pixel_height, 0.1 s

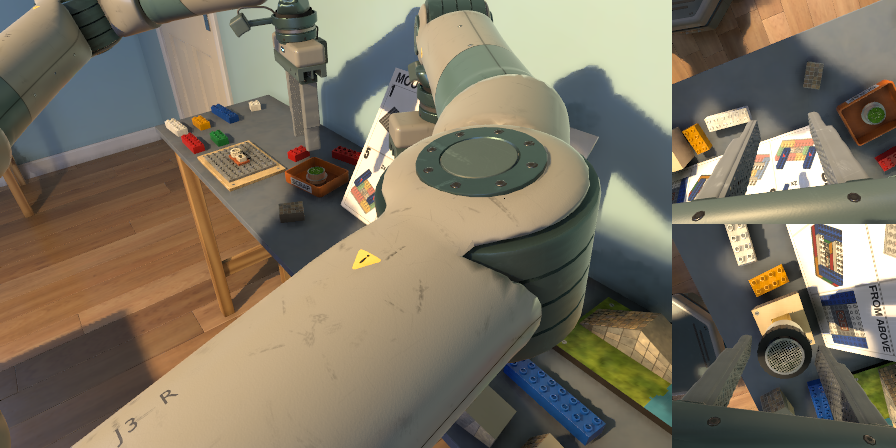R 118 393 530, 0 100 0, 100 0 9, 74. L -74 351 763, 0 100 -1, -38 0 93, 56. Camera 559, -4 58 81, 100 6 0

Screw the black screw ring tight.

R436226167500460500500 L305135208
